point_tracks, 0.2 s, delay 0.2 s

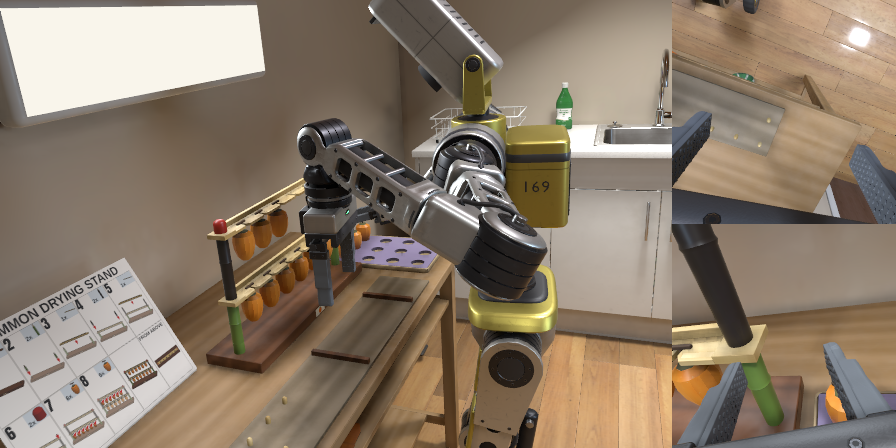R 49 -21 1787, -92 25 29, 20 -33 92, 62. L 3 84 889, 9 95 31, -29 33 -90, 110. Base. Camera 1489, -9 -95 -31
0: (389.1, 205.5, 1.753)
1: (349.0, 220.3, 1.750)
2: (353.6, 211.7, 1.825)
10: (329.4, 202.4, 0.852)
11: (323.6, 297.9, 0.831)
12: (348.5, 262.2, 0.948)
base: (0.000, 0.000, 0.000)

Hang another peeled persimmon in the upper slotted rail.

0: (380.0, 214.7, 1.830)
1: (341.8, 229.3, 1.819)
2: (345.2, 220.9, 1.896)
10: (329.3, 202.4, 0.852)
11: (323.5, 297.8, 0.831)
12: (348.4, 262.1, 0.948)
